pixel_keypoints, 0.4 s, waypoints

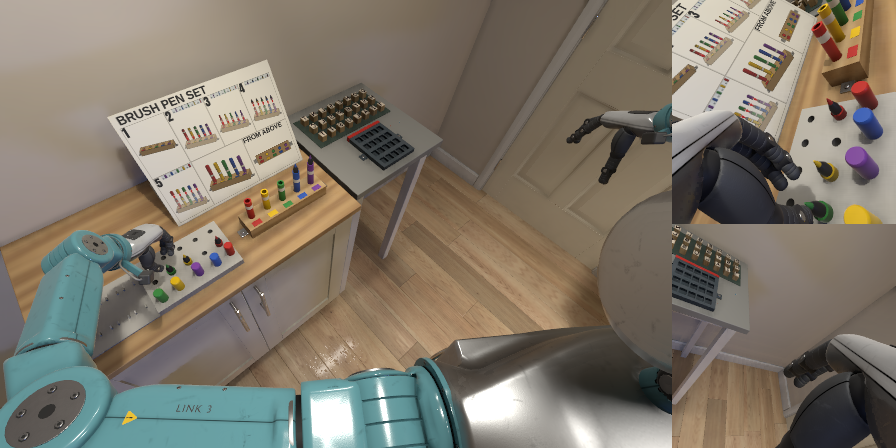R 531 -140 667, -6 56 83, -10 -83 55, 96, tips 15 -12 123, 21 106 124, 4 106 125. L -390 78 716, -6 56 83, -7 82 -56, 25, tips 15 -27 125, 23 -66 126, 7 -67 126. Base. Camera 742, 6 -56 -82

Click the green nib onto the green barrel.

R798326500765430500736371500 L311525554330576550336553543t500498500i500502500m500502500 B500500500
